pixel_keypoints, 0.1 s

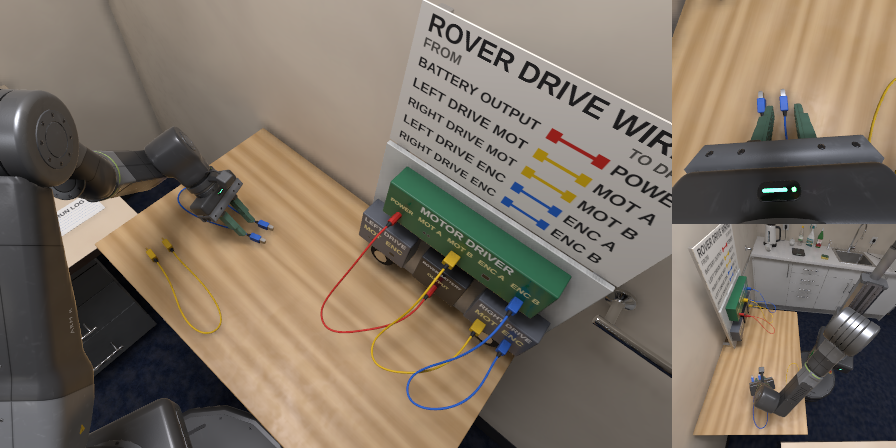R -209 1 921, 48 64 60, -39 77 -51, 29. Camera 843, 6 -53 -84

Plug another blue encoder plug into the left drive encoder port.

R374447503
